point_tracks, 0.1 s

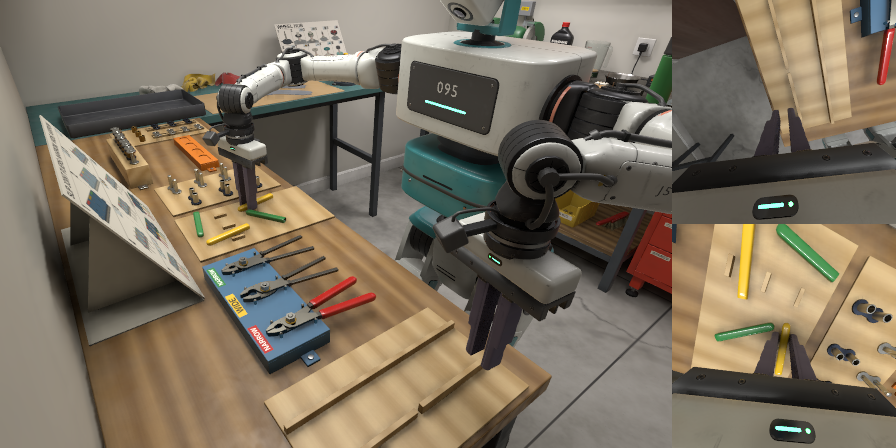R -221 -53 1035, -1 85 53, -75 -35 56, 21. L 187 160 519, 0 85 53, -47 -47 75, 15. Base. Camera 521, 1 -85 -53
0: (241.8, 157.4, 0.972)
1: (252.4, 204.6, 1.024)
2: (242.2, 199.3, 1.047)
10: (504.0, 275.4, 0.456)
11: (473.1, 340.4, 0.532)
12: (493.7, 359.9, 0.506)
base: (0.000, 0.000, 0.000)

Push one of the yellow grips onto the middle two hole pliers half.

0: (241.7, 157.1, 0.972)
1: (252.3, 204.4, 1.023)
2: (242.1, 199.1, 1.046)
10: (504.2, 275.2, 0.456)
11: (473.2, 340.2, 0.532)
12: (493.8, 359.7, 0.506)
